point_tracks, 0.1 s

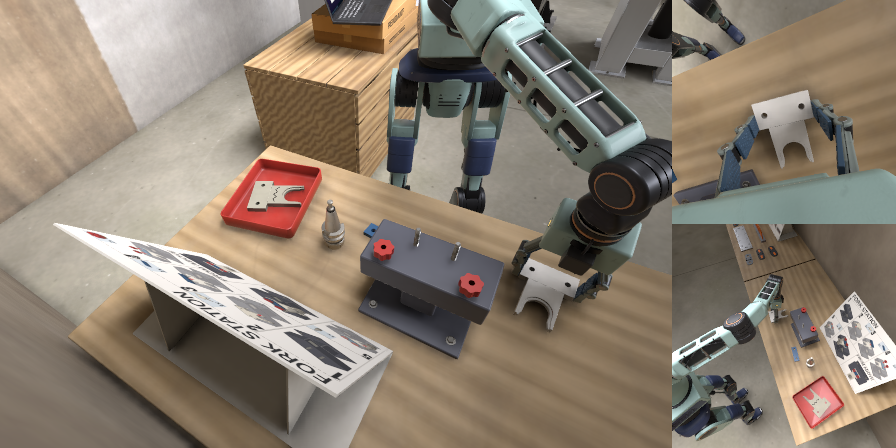R 377 97 613, 17 53 83, 82 40 -42, 89. Camera 579, -7 -65 -76
0: (576.6, 245.7, 0.513)
1: (516.7, 263.9, 0.636)
2: (583.0, 292.7, 0.591)

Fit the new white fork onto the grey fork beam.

0: (584.6, 233.4, 0.493)
1: (523.3, 256.4, 0.613)
2: (586.4, 281.4, 0.573)
